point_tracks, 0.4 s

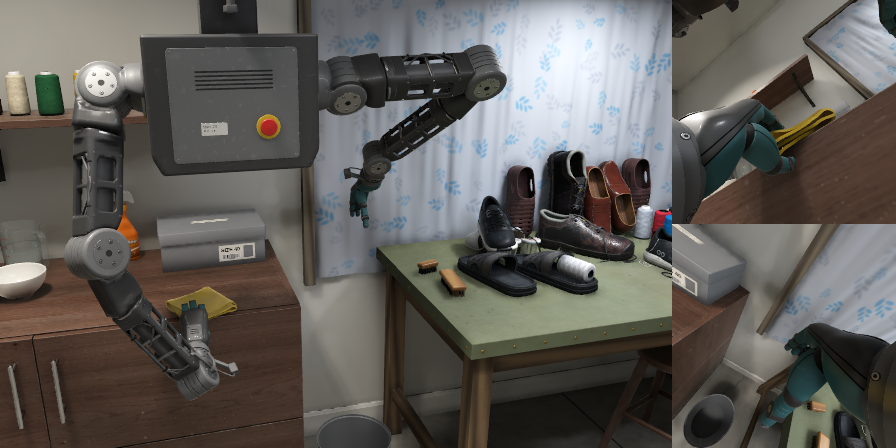R 69 -17 1771, 1 95 30, -25 -29 92, 96, tips 15 -13 123, 21 106 124, 4 106 125, -12 107 122. L -344 242 1534, -24 5 97, 9 100 -3, 26, tips 15 -28 124, 21 -69 127, 4 -69 127, -13 -68 123. Base. Camera 749, -1 -95 -30
0: (358.9, 176.7, 1.735)
1: (364.8, 222.9, 1.717)
2: (353.3, 211.8, 1.825)
3: (0.015, -0.013, 0.123)
4: (0.021, 0.106, 0.124)
5: (0.004, 0.106, 0.125)
6: (-0.012, 0.107, 0.122)
10: (198.9, 325.1, 1.417)
11: (198.7, 328.7, 1.533)
12: (197.1, 310.5, 1.534)
13: (0.015, -0.028, 0.124)
14: (0.021, -0.069, 0.127)
15: (0.004, -0.069, 0.127)
16: (-0.013, -0.068, 0.123)
base: (0.000, 0.000, 0.000)

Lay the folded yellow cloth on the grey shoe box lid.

0: (359.1, 176.8, 1.735)
1: (364.9, 223.0, 1.717)
2: (353.4, 211.9, 1.824)
6: (-0.012, 0.106, 0.122)
10: (198.8, 324.1, 1.414)
11: (198.3, 322.9, 1.530)
12: (197.6, 315.0, 1.531)
13: (0.018, -0.059, 0.112)
14: (0.020, -0.045, 0.118)
15: (0.005, -0.054, 0.121)
16: (-0.012, -0.058, 0.121)
